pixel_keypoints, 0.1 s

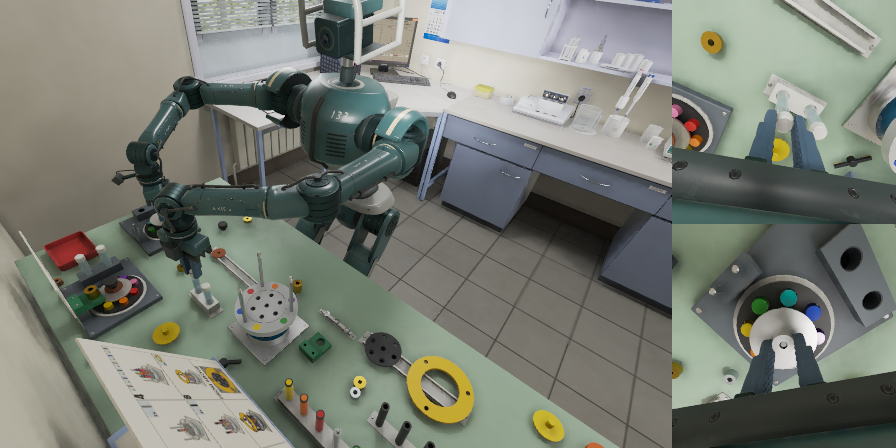R -539 -30 1038, -6 77 63, -40 -60 69, 23. L -351 115 819, -7 78 62, 90 33 -30, 18. Base. Camera 739, 7 -77 -63

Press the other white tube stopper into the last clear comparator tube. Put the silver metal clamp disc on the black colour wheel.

R317437503327490506328481500 L347513500360571503354566496 B500500500
